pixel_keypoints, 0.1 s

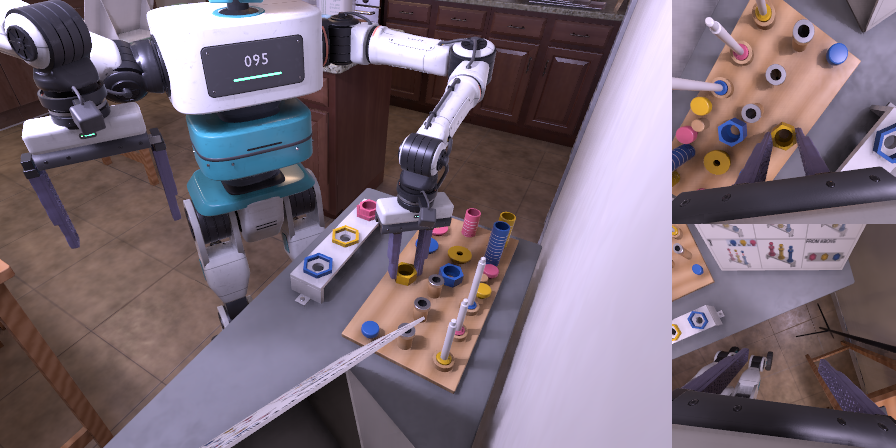R -308 -1 611, 0 78 62, -89 29 -36, 128. L 139 91 836, 0 78 62, -98 11 -15, 41. Base. Camera 626, 0 -78 -62

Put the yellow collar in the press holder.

L575493498555566499579561497 B500500500
